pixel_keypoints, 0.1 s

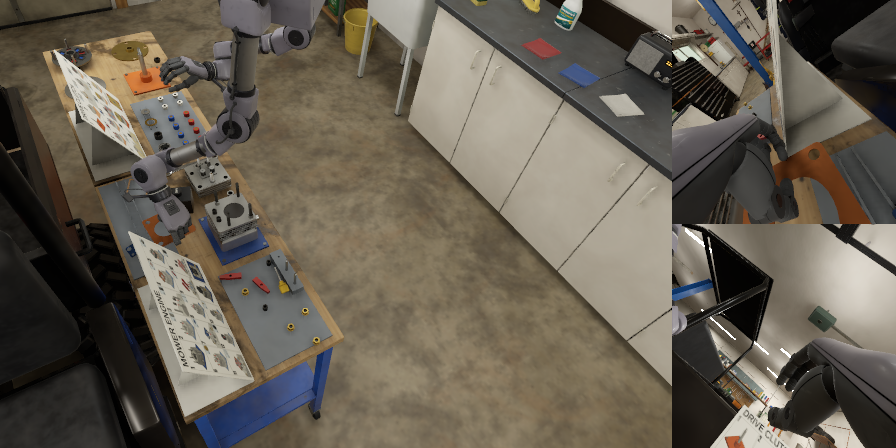R -555 -464 1540, -80 59 -13, -9 -34 -94, 30, tips 15 24 125, 22 69 125, 5 70 125, -13 69 122, -33 70 109. L -492 42 1417, -9 62 78, -67 -62 41, 12, tips 15 -26 109, 22 -63 110, 5 -43 69, -11 -41 61, -27 -38 55. Base. Camera 1256, 9 -61 -78

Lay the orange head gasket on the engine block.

R364262500338299503330283497t500500500i500500500m500499500r500501500l500500500 L331476490337511489340517492t501497498i500504498m500500500r500501501l500500500 B500500500
